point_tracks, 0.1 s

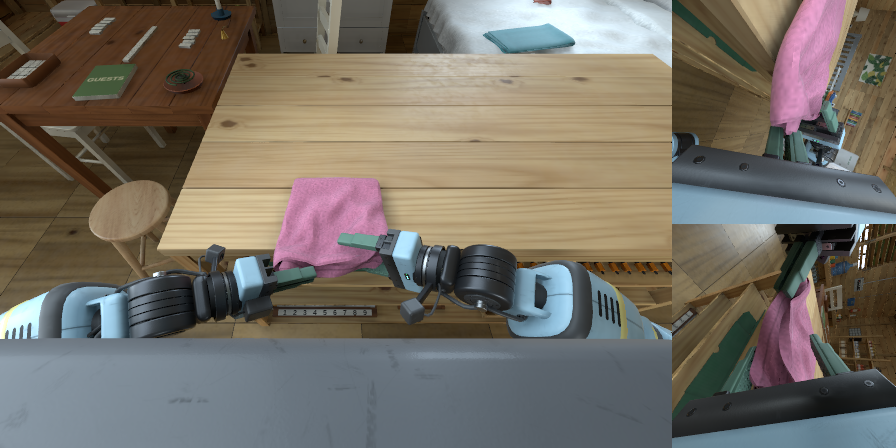R 31 52 461, -83 -10 54, -37 -62 -69, 70. L -50 89 441, 83 -9 56, 39 -63 -68, 4. Base. Head 0 58. Camera 1265, 0 -53 -85
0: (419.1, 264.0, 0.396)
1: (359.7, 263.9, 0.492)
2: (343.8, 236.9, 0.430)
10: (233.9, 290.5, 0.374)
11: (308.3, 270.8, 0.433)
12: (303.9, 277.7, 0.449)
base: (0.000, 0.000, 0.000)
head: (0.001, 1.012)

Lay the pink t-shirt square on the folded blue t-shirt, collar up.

0: (424.1, 259.6, 0.390)
1: (361.8, 261.4, 0.481)
2: (347.1, 237.4, 0.426)
10: (233.9, 290.6, 0.374)
11: (307.9, 271.5, 0.434)
12: (304.3, 277.1, 0.448)
